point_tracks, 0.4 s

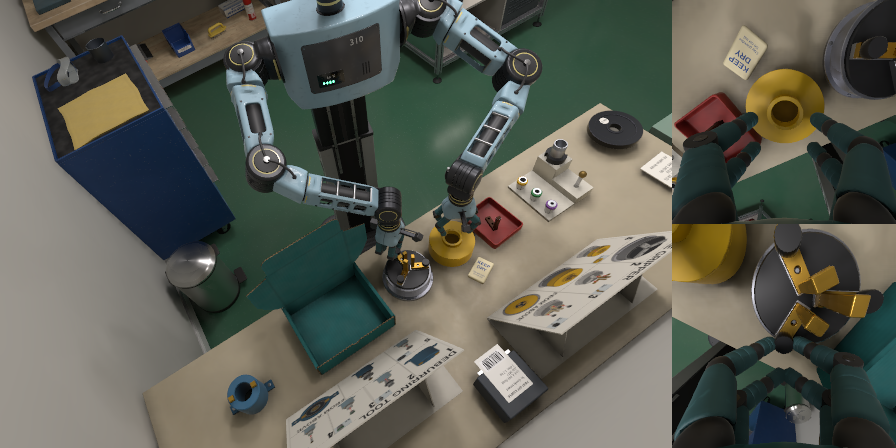R 158 70 1171, 14 53 84, -43 79 -43, 14, tips 19 -15 130, 19 15 130, -19 5 127, -19 -5 127. L 337 5 1148, 15 53 84, -99 11 10, 53, tips 19 35 131, 19 -35 131, -19 -34 131, -19 35 131. Base. Camera 1138, -15 -53 -84
0: (388.4, 225.4, 1.071)
1: (391.9, 242.5, 1.179)
2: (387.5, 252.0, 1.164)
3: (0.019, -0.015, 0.130)
4: (0.019, 0.015, 0.130)
5: (-0.019, 0.005, 0.127)
6: (-0.019, -0.005, 0.127)
10: (458.7, 200.1, 1.047)
11: (440.9, 226.0, 1.151)
12: (467.3, 223.2, 1.144)
13: (0.019, 0.035, 0.131)
14: (0.019, -0.035, 0.131)
15: (-0.019, -0.034, 0.131)
16: (-0.019, 0.035, 0.131)
base: (0.000, 0.000, 0.000)

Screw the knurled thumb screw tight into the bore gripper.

0: (394.4, 221.6, 1.074)
1: (398.7, 243.4, 1.174)
2: (391.7, 244.0, 1.176)
3: (0.018, 0.002, 0.122)
4: (0.019, -0.011, 0.116)
5: (-0.019, -0.009, 0.118)
6: (-0.019, 0.009, 0.118)
10: (458.7, 200.1, 1.047)
11: (440.9, 226.0, 1.151)
12: (467.4, 223.2, 1.144)
13: (0.019, 0.035, 0.130)
15: (-0.019, -0.035, 0.131)
16: (-0.019, 0.034, 0.132)
